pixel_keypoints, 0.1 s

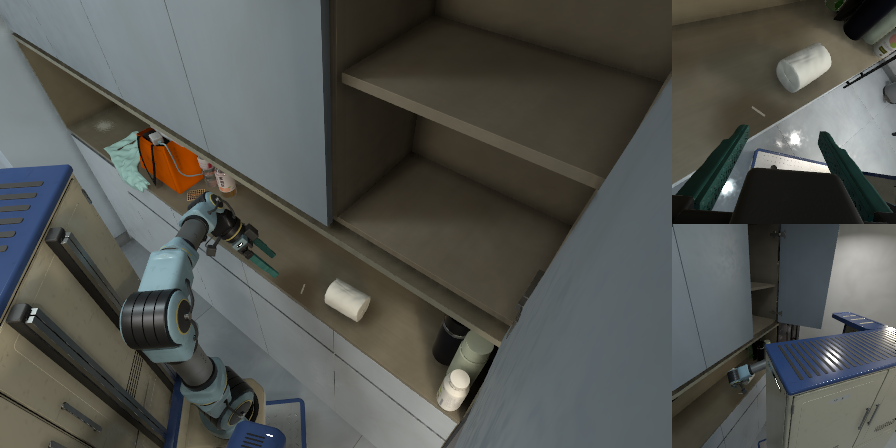R -179 110 1162, 60 60 53, 21 52 -83, 80. Camera 1113, 0 -67 -75

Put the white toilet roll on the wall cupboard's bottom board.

R414523514447544507445578508
